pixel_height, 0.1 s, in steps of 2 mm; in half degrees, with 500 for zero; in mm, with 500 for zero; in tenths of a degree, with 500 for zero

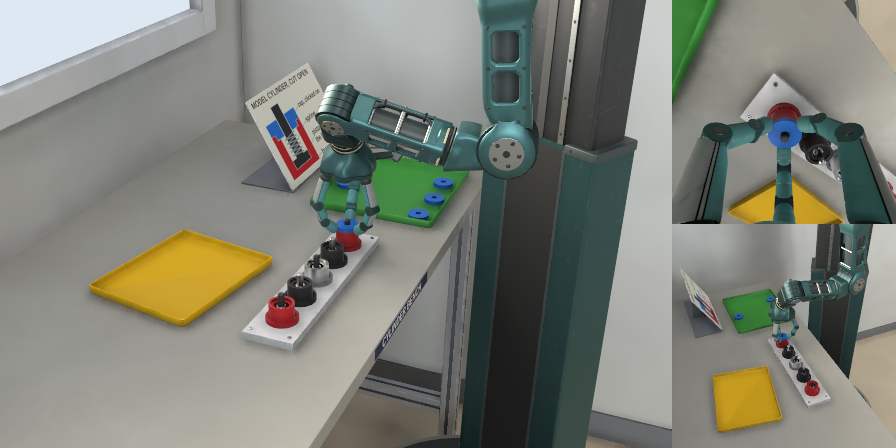R 24 699 1407, 0 100 0, -21 0 -98, 32, tips 0 -23 151, 22 13 151, -21 12 151. Base. Camera 1576, 0 45 90, 100 -1 0

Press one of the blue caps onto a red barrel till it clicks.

R346224437500500500485t500520490i475485486m525486486 B500500500
